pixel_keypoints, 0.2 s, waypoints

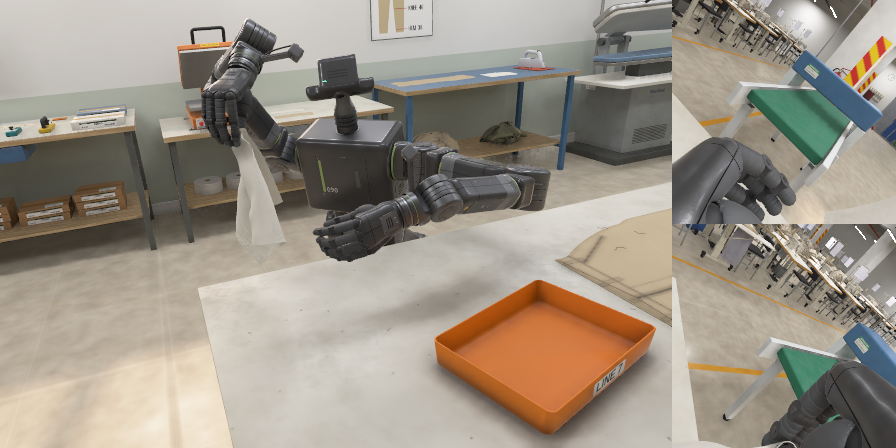R -193 -159 935, -3 98 18, -34 16 -93, 0, tips 15 41 125, 23 48 125, 6 48 126, -13 47 122, -28 49 109. L -19 10 924, -89 16 42, 33 -39 86, 31, tips 15 -24 125, 21 -70 125, 4 -70 125, -13 -71 121, -27 -72 109. Camera 1407, -6 -92 -39

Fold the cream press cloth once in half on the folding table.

R405273504401371500397370499t505531485i496485493m499491495l500500500 L549490500493499497485514503t500500500i500500500m500501500r500500500l500500500
